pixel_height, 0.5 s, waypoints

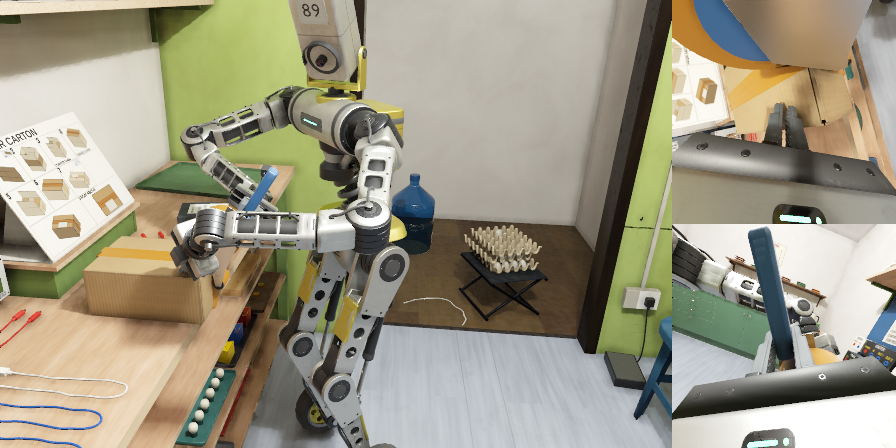R -184 438 1128, 4 -22 -97, -83 -55 9, 22. L -321 543 1073, -46 67 58, 48 74 -47, 6. Base. Camera 675, 1 38 92, 100 -1 0

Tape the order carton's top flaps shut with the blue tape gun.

R256195267500501503478 L182267126499500500502 B500500500
